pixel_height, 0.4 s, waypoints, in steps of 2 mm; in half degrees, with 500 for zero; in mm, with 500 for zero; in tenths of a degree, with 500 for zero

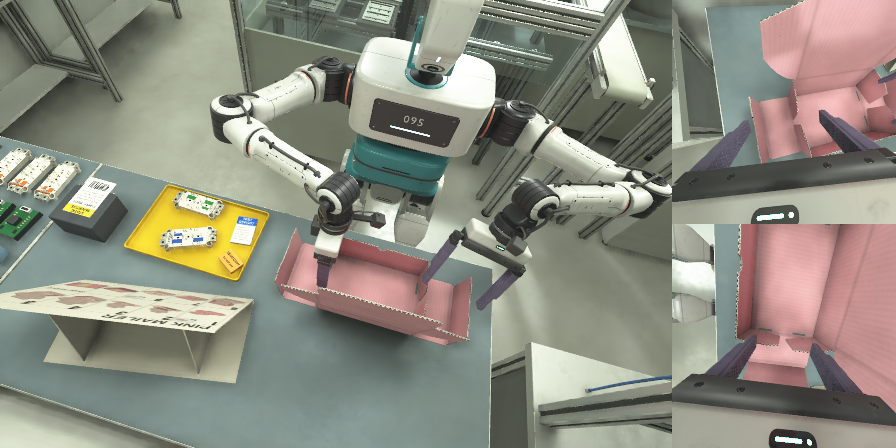R 40 754 370, -1 100 -5, -25 -5 -97, 100. L 322 717 293, -33 88 -35, -92 -21 34, 128. Base. Camera 1701, 7 84 54, 100 -8 0

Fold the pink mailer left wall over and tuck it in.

R326265464506500498501 L459294492501488502500 B500500500
